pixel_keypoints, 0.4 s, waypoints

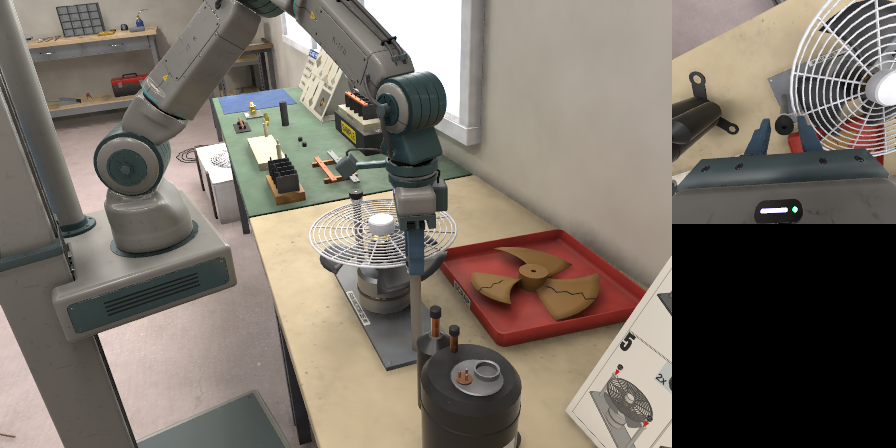R 113 48 753, 9 89 44, 2 -44 90, 38. Camera 560, -8 -89 -44

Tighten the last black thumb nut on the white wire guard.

R575435502588562507566540496
